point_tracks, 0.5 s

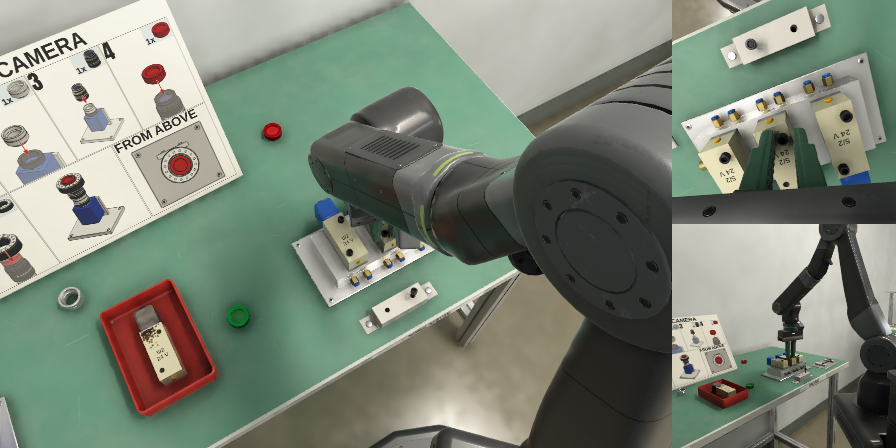R 68 9 775, 1 48 88, -97 21 -10, 16. Base. Camera 1594, -1 -47 -88
0: (390.0, 183.2, 0.670)
1: (395.8, 226.4, 0.777)
2: (371.2, 231.8, 0.773)
base: (0.000, 0.000, 0.000)

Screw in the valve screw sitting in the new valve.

0: (390.2, 183.0, 0.671)
1: (390.6, 231.2, 0.774)
2: (377.0, 227.2, 0.778)
